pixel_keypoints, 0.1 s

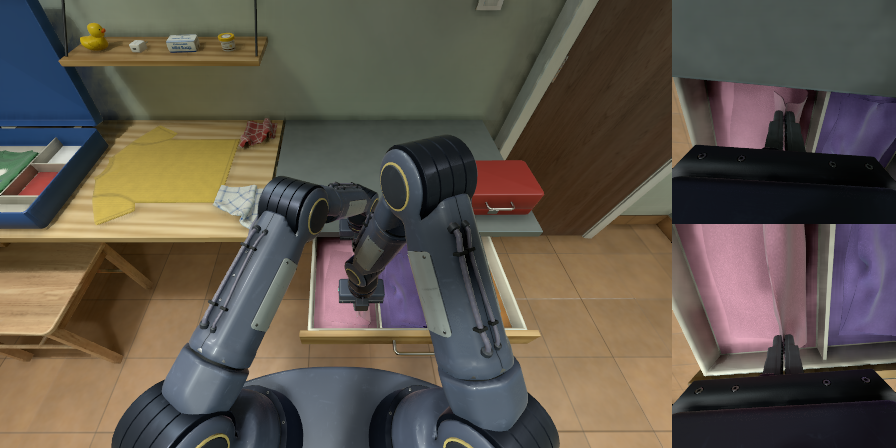R 63 227 805, 0 61 79, 100 0 0, 3. L 66 75 924, 0 61 79, 100 0 1, 2. Base. Head 0 52. Camera 1536, 0 -61 -79

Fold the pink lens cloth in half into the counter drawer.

R518594509513623508518623508 L518502507518536506514536506 B500500500 E500500
